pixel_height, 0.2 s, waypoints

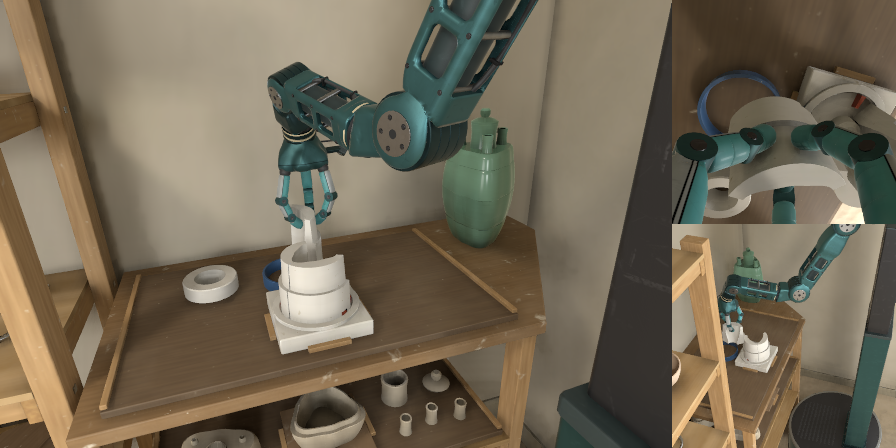R -64 294 761, 5 99 -13, 5 -14 -99, 21, tips 0 -16 151, 13 8 150, -21 12 153. Base. Camera 449, -2 38 93, 100 5 0

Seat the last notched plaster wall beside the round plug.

R323224150494472500485t498513494i486503495m528480480 B500500500
